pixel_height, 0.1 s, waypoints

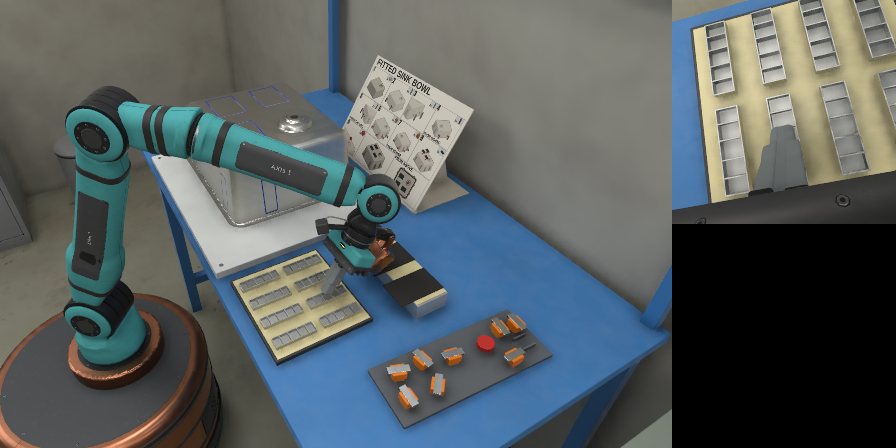R -17 771 743, -45 86 -26, -50 0 87, 0. Base. Camera 794, 0 63 78, 100 0 0

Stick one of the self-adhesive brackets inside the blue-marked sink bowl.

R327283034498500505500 B500501500
